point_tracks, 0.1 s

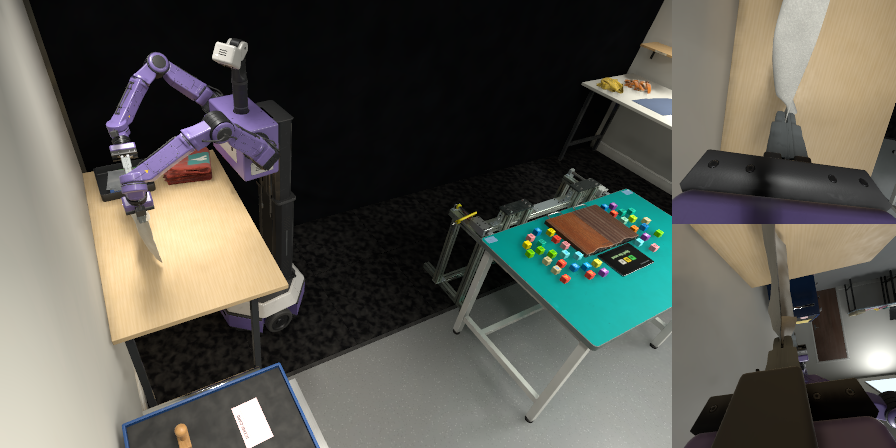R -825 -204 1788, 34 90 -27, 90 -22 37, 2. L -713 -21 1647, -22 54 81, 88 -26 41, 2. Base. Camera 2219, 8 -75 -65
0: (121.7, 145.9, 1.820)
1: (125.0, 172.2, 1.783)
2: (130.9, 171.2, 1.792)
10: (136.3, 198.3, 1.549)
11: (143.9, 216.6, 1.651)
12: (137.7, 218.1, 1.642)
base: (0.000, 0.000, 0.000)

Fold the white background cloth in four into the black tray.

0: (121.3, 150.7, 1.834)
1: (125.3, 175.7, 1.791)
2: (130.6, 174.7, 1.799)
10: (133.3, 195.2, 1.536)
11: (142.1, 216.1, 1.633)
12: (136.3, 217.4, 1.625)
